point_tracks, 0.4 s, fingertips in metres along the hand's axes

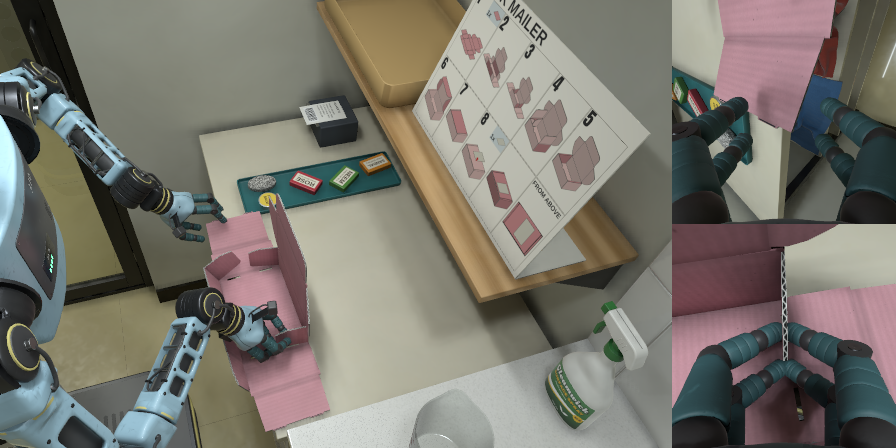R -118 244 1183, 57 43 70, 19 76 -62, 0, tips 19 -6 127, 19 7 128, -19 6 128, -19 -4 127. L -303 -2 1358, 56 33 76, -75 59 29, 59, tips 18 38 131, 19 -38 131, -19 -37 131, -19 38 131. Base. Camera 1906, 6 -63 -78
0: (238.1, 322.9, 1.100)
1: (277.5, 336.2, 1.189)
2: (278.7, 344.7, 1.177)
3 thumb: (0.019, -0.006, 0.127)
4 index: (0.019, 0.007, 0.128)
5 middle: (-0.019, 0.006, 0.128)
6 ring: (-0.019, -0.004, 0.127)
10: (168.8, 204.1, 1.267)
11: (196.7, 231.8, 1.370)
12: (219.5, 212.2, 1.346)
13 thumb: (0.018, 0.038, 0.131)
14 index: (0.019, -0.038, 0.131)
15 middle: (-0.019, -0.037, 0.131)
16 ring: (-0.019, 0.038, 0.131)
base: (0.000, 0.000, 0.000)

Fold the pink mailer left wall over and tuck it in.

0: (238.4, 325.7, 1.107)
1: (277.0, 339.0, 1.197)
2: (278.2, 347.6, 1.185)
3 thumb: (0.019, 0.008, 0.120)
4 index: (0.019, -0.019, 0.112)
5 middle: (-0.019, -0.019, 0.112)
6 ring: (-0.019, 0.020, 0.112)
10: (184.9, 203.5, 1.282)
11: (211.4, 230.6, 1.386)
12: (234.1, 211.2, 1.362)
15 middle: (-0.019, -0.038, 0.131)
base: (0.000, 0.000, 0.001)
